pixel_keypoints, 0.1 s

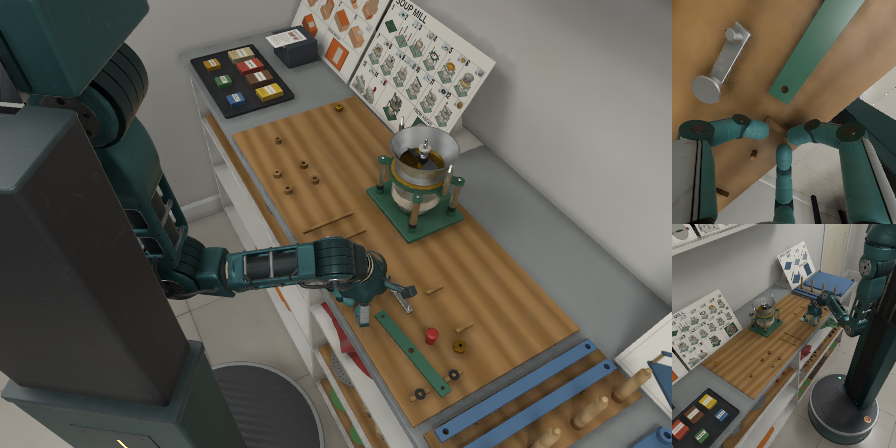R 43 168 972, -4 62 78, -79 46 -40, 20, tips 0 -27 137, 11 7 136, -12 7 137. Base. Camera 864, 0 -65 -76

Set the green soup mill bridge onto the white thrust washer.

R525574500533609505508635494t500496501i516509501m486509500 B500500500
